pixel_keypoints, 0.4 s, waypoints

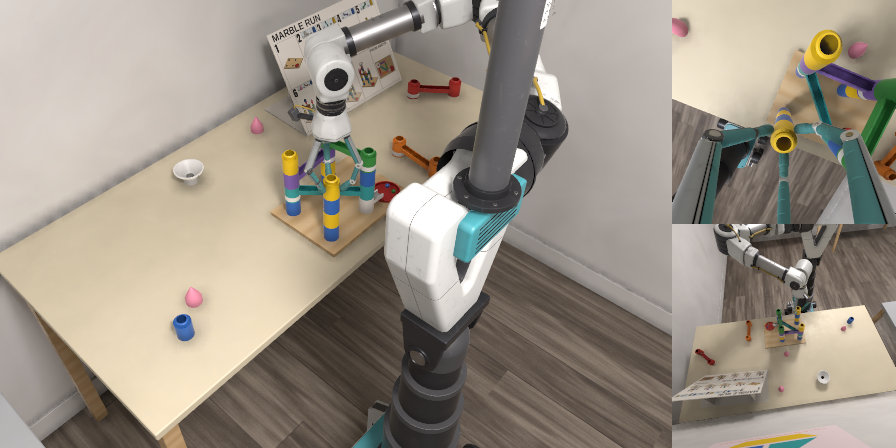R -10 -90 1390, 0 70 71, 75 -47 46, 36, tips 0 -24 199, 22 12 199, -21 12 199. Base. Camera 1873, 0 -70 -71

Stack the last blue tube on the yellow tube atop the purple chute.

R479362462467440461494418468t500490500i507505500m492505500 B500499500
